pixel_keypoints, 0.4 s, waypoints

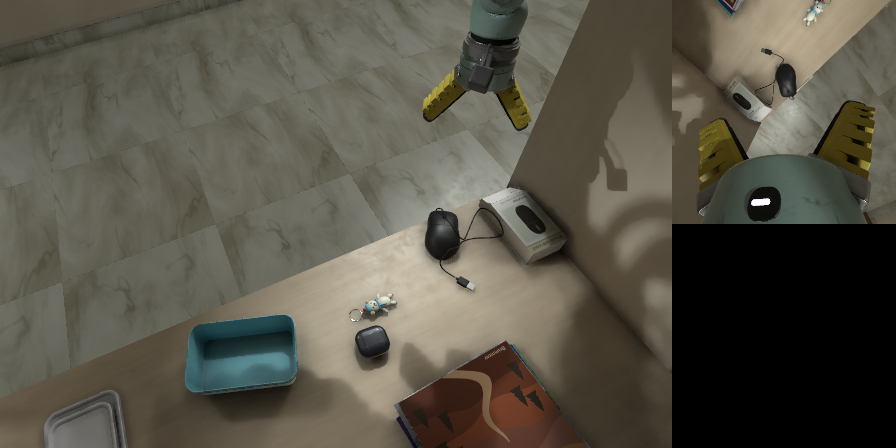R 200 -150 631, 1 72 70, -98 -14 16, 87. Camera 747, -4 -56 -83

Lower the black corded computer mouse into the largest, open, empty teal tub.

R638315640
